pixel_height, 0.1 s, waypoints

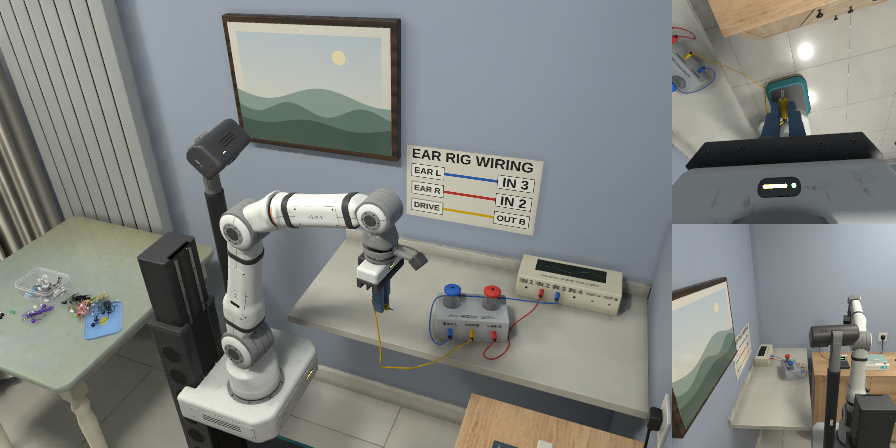R 48 758 897, -1 100 0, -55 0 -83, 11. Base. Camera 1144, -3 53 85, 100 6 0

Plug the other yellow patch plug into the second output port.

R380302385500502500489 B500500500
